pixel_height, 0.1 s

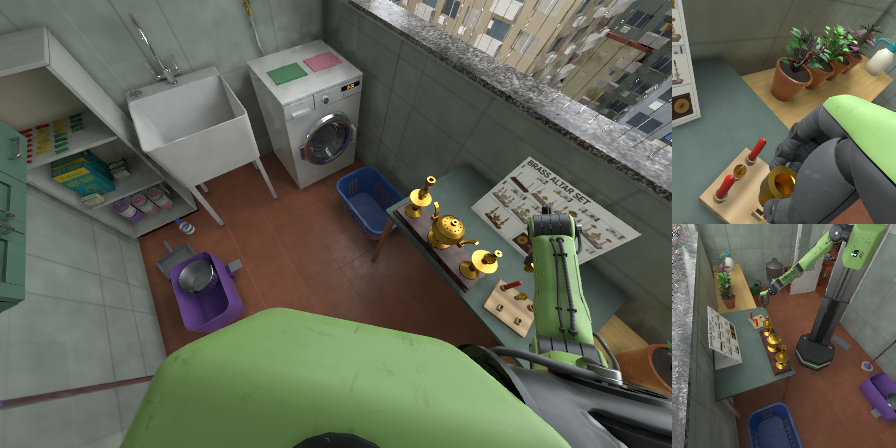R 595 646 206, 5 99 9, 85 0 -53, 24, tips 14 26 124, 24 64 125, 6 66 125, -10 43 56. Base. Camera 978, 0 88 47, 100 0 0

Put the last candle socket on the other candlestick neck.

R535265332500500500485t504530489i497484494m500486494r500500500 B500500548
